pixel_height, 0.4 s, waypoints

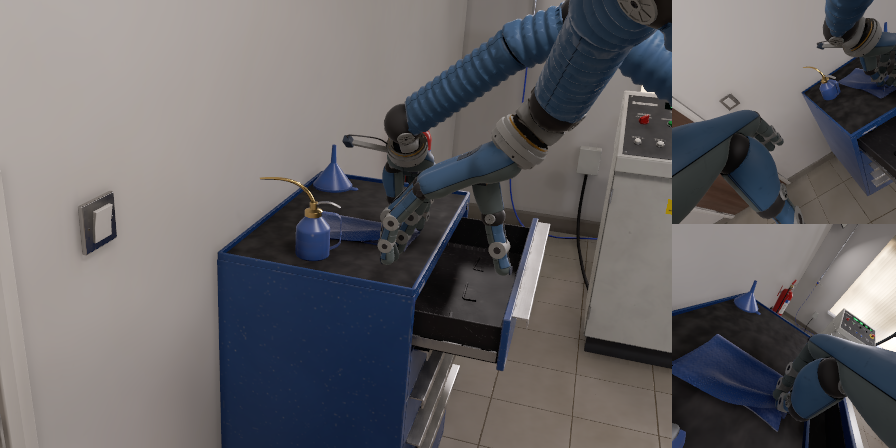R 176 637 1629, 1 100 3, 32 -3 95, 0, tips 26 65 198, 39 80 200, 6 82 200, -22 81 194. L 210 502 1137, 0 100 0, 94 0 -33, 154, tips 26 17 196, 37 -167 198, 7 -168 200, -22 -169 194. Camera 840, 1 37 93, 100 -4 0

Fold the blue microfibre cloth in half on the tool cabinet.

R398224191500500500500t504532487i497482492m502489494 L447253338
